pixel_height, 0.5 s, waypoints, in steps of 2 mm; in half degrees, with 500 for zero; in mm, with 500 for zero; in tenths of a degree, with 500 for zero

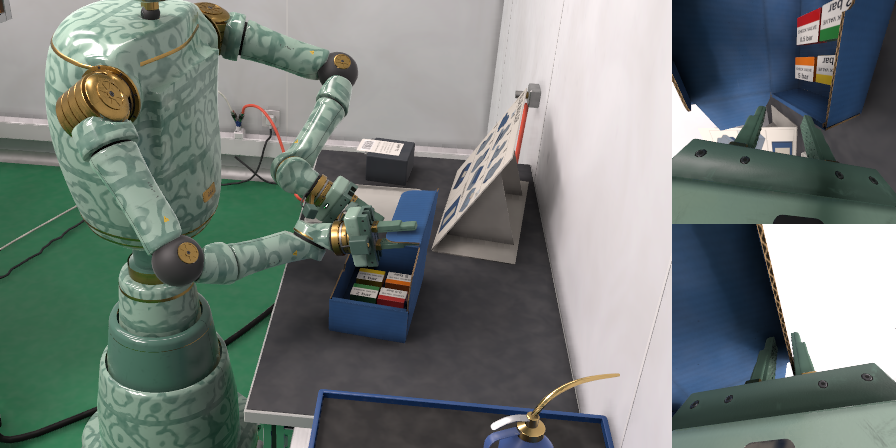R 168 843 1398, 94 -25 -24, -24 -97 7, 21. L 104 948 1597, 84 50 -21, -40 84 36, 50. Base. Camera 1912, 1 51 86, 100 -3 0

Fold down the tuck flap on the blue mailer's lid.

R411233534500500500494 L371225482500500500501 B500500500
